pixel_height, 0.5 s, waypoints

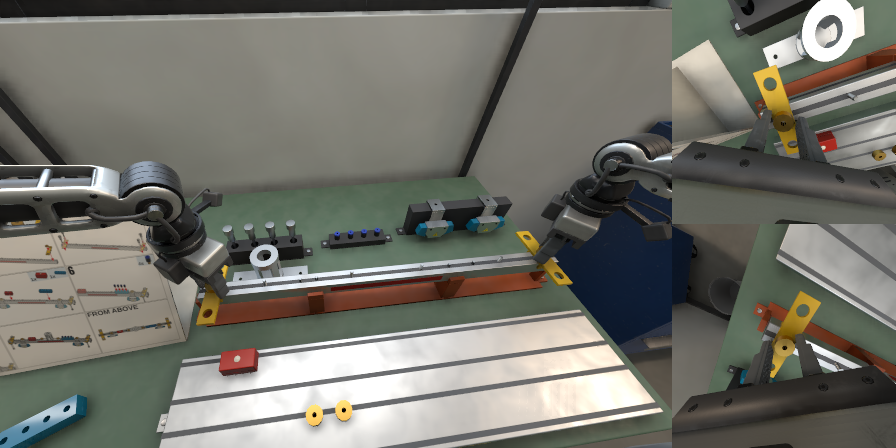R 415 406 321, 0 100 0, -68 0 -73, 33. L -220 406 242, 0 100 0, 90 0 -44, 35. Base. Head -7 46. Camera 516, 0 72 70, 100 0 0

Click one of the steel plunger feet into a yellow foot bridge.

R544250110500500500500 L209279124500499500498 B500500500
